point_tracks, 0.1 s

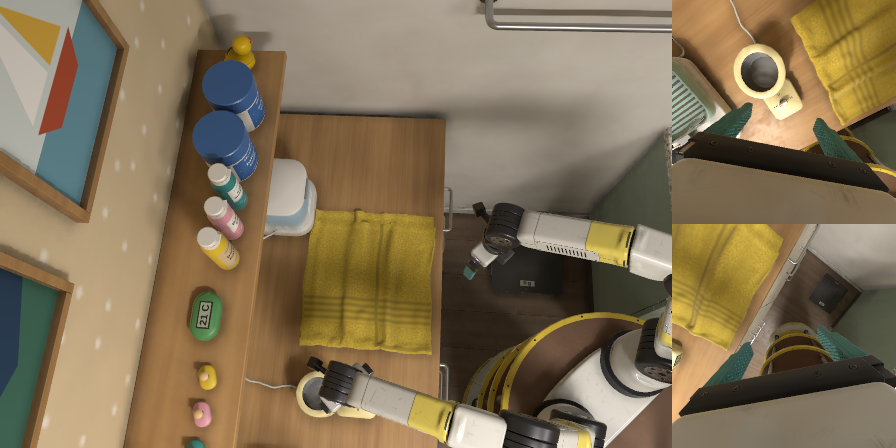R 374 86 1440, 8 32 94, 75 -64 15, 110. L 31 397 1379, 8 32 94, 76 -64 15, 105. Camera 2526, -8 -32 -94
0: (493.4, 243.8, 1.327)
1: (466.2, 274.6, 1.430)
2: (503.3, 240.7, 1.450)
10: (344.8, 386.5, 1.266)
11: (367.7, 371.5, 1.389)
12: (328.3, 407.0, 1.370)

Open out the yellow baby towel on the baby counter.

0: (490.2, 242.9, 1.333)
1: (465.1, 272.5, 1.437)
2: (496.8, 239.6, 1.457)
10: (343.3, 376.3, 1.275)
11: (363.3, 361.1, 1.399)
12: (327.5, 396.2, 1.379)
